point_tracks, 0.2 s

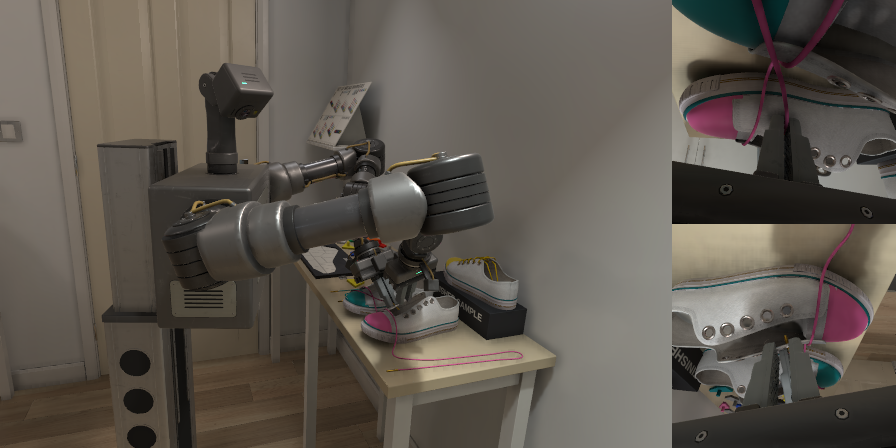R 158 170 992, -6 76 65, -86 29 -41, 12. L 136 192 1052, 40 89 -23, 86 -28 42, 3. Base. Camera 507, 4 -97 -25
0: (411.7, 259.7, 0.914)
1: (408.2, 293.6, 0.998)
2: (397.4, 298.5, 0.985)
10: (369.4, 256.7, 1.080)
11: (393.6, 298.9, 1.057)
12: (385.9, 302.2, 1.047)
base: (0.000, 0.000, 0.000)

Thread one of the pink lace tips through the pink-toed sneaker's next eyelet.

0: (409.7, 267.8, 0.933)
1: (406.5, 300.9, 1.016)
2: (395.9, 305.8, 1.002)
10: (369.5, 256.8, 1.081)
11: (394.0, 298.7, 1.058)
12: (385.6, 302.5, 1.047)
